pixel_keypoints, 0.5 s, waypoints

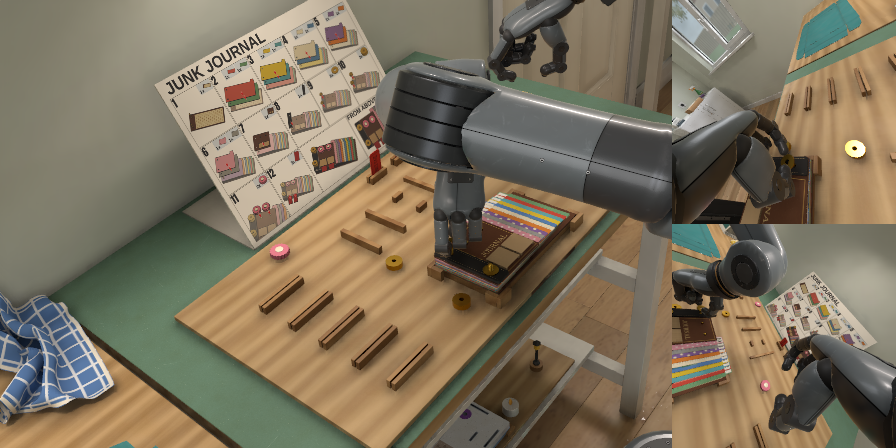R 294 -225 1189, 14 78 61, -98 4 17, 21, tips 17 21 107, 26 72 109, 6 44 75, -13 41 67. L 165 30 1094, 14 79 59, 17 -61 77, 6, tips 16 -28 109, 25 -57 110, 6 -45 65, -13 -42 58. Base. Camera 1581, -14 -78 -61

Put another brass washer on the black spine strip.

R690168500705278500675281500t500500501i500500500m500500500r500500500 L612432504617530502616543506t502494497i499505497m500500500r500500500
